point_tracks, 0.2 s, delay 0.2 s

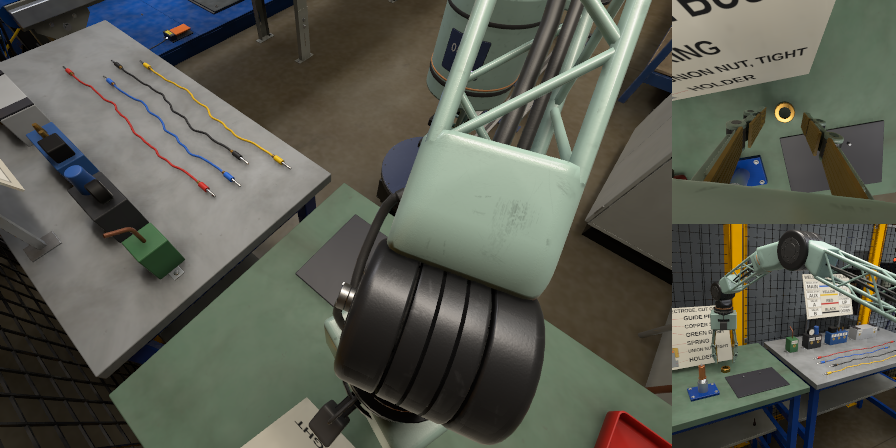R 51 237 465, 0 53 85, -50 -74 45, 72. Camera 588, 0 -53 -85
0: (379.9, 375.1, 0.363)
1: (387.9, 416.6, 0.444)
2: (353.3, 355.6, 0.486)

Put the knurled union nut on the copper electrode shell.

0: (379.2, 375.3, 0.367)
1: (387.0, 416.7, 0.448)
2: (352.8, 356.2, 0.490)
